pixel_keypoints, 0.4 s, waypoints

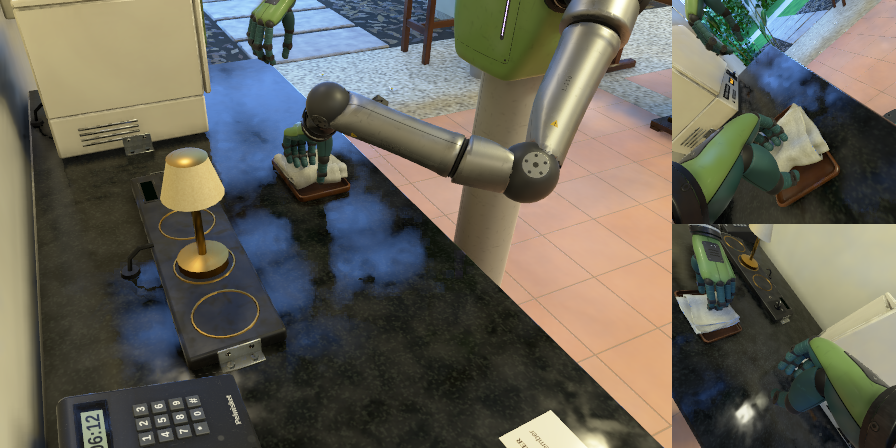R -129 -373 1244, -1 81 59, -64 45 -62, 31, tips 15 24 124, 21 69 125, 4 70 125, -12 69 121, -28 72 109. L -41 -109 1108, -3 77 64, 36 61 -71, 48, tips 15 -15 124, 20 -79 125, 4 -79 125, -13 -77 122, -28 -77 110. Camera 600, 1 -81 -59

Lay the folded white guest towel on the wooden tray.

R438164500450244502432253498t500500500i500500500m500500500l500500500 L480309475484405478474381475t500499500i501502501m500502500r500500500l500499500
